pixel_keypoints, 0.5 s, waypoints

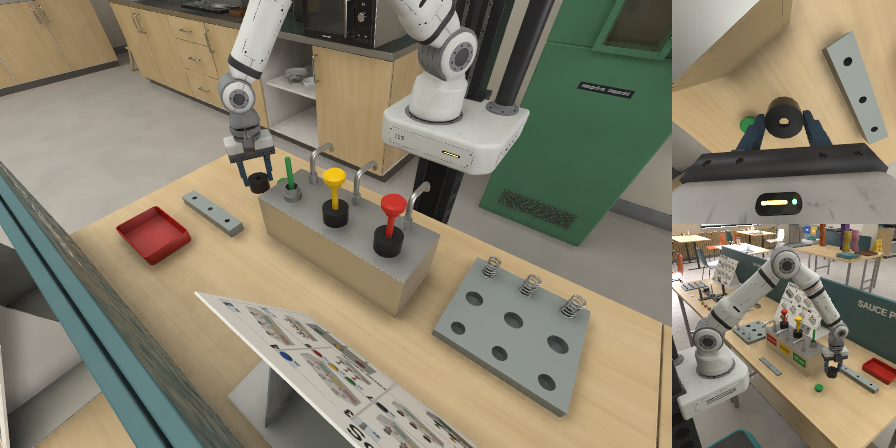R -208 -122 802, 2 71 70, -93 28 -25, 53. Base. Camera 556, -2 -72 -70

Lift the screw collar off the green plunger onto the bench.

R415393543436446534414453542
